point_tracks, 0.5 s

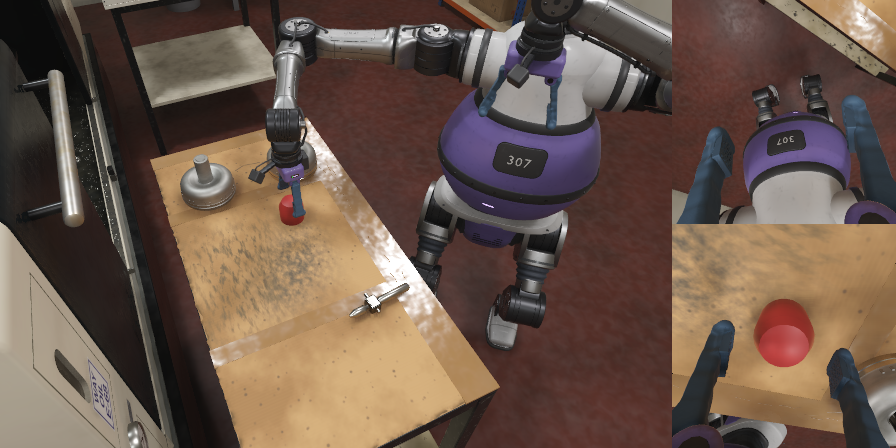R -107 -63 1151, 0 67 74, -42 -67 61, 87. L 319 -193 850, 0 68 74, -94 -25 24, 100. Camera 870, -1 -68 -74
0: (286.1, 157.5, 1.063)
1: (298.4, 211.3, 1.119)
2: (282.2, 182.5, 1.184)
10: (537.0, 49.2, 0.761)
11: (481.8, 106.8, 0.864)
12: (552.0, 120.3, 0.835)

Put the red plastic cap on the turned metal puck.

0: (288.1, 171.0, 1.092)
1: (299.9, 222.8, 1.147)
2: (284.1, 194.2, 1.213)
10: (537.0, 49.2, 0.761)
11: (481.8, 106.8, 0.864)
12: (551.9, 120.3, 0.835)
